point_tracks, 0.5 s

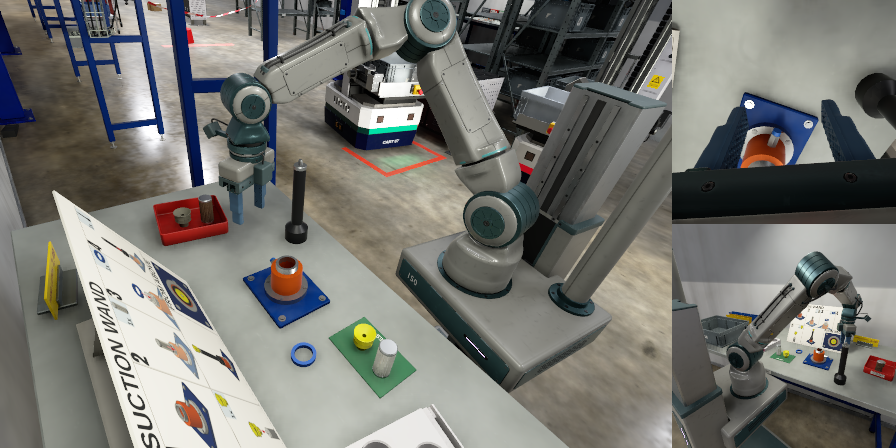R -177 -29 742, -12 80 58, 43 -49 76, 60. Base. Camera 569, 11 -80 -59
0: (246.5, 154.5, 0.672)
1: (235.4, 217.9, 0.712)
2: (259.8, 199.8, 0.773)
base: (0.000, 0.000, 0.000)

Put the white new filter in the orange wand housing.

0: (291.7, 183.6, 0.608)
1: (277.1, 251.7, 0.647)
2: (300.1, 229.1, 0.708)
